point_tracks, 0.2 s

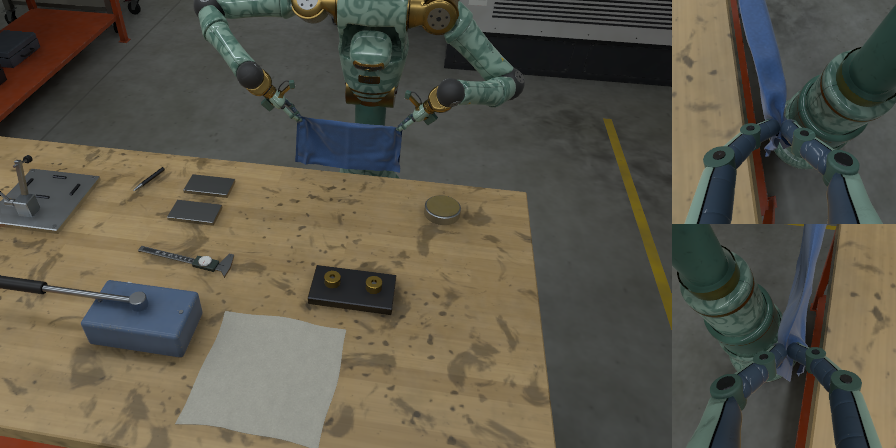R -100 -288 1545, 68 51 52, 7 66 -75, 0, tips 0 -3 98, 0 7 98. L 170 -256 1510, -62 36 70, 41 -61 68, 0, tips 0 3 97, 0 -7 98. Camera 1829, 0 -75 -67
0: (264.4, 87.4, 1.483)
1: (297.6, 113.9, 1.553)
2: (297.8, 117.8, 1.538)
3: (0.000, -0.003, 0.098)
4: (0.000, 0.007, 0.098)
10: (433.6, 102.6, 1.426)
11: (400.9, 123.6, 1.517)
12: (398.3, 127.4, 1.503)
13: (0.000, 0.003, 0.097)
14: (0.000, -0.007, 0.098)

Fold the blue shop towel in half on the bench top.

0: (265.1, 100.7, 1.503)
1: (297.8, 126.5, 1.573)
2: (297.9, 130.5, 1.558)
3: (0.000, 0.007, 0.093)
4: (0.000, -0.008, 0.092)
10: (431.5, 116.1, 1.447)
11: (399.4, 136.4, 1.537)
12: (397.0, 140.3, 1.524)
13: (0.000, -0.006, 0.092)
14: (0.000, 0.006, 0.092)
